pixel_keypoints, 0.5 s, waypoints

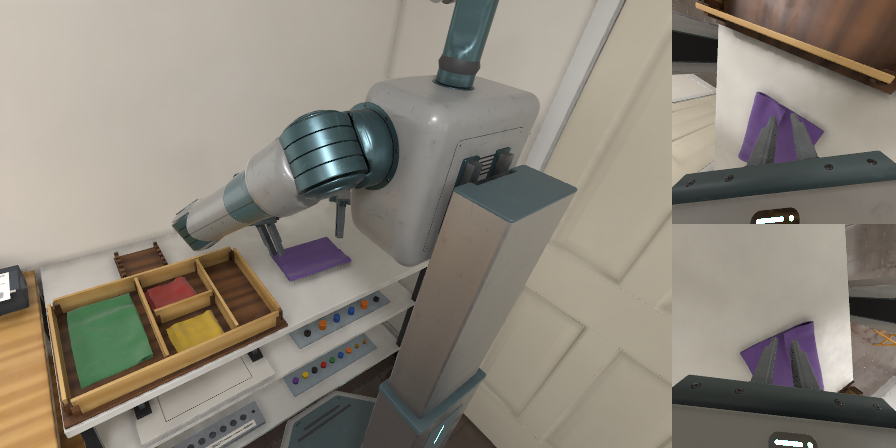R 12 38 1380, -6 99 16, 16 16 -97, 23. L -200 95 1251, 31 87 38, -87 9 49, 25. Base. Camera 855, 12 -82 -56

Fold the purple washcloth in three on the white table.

R496467507492505531494514527 L431490524430532534443537537
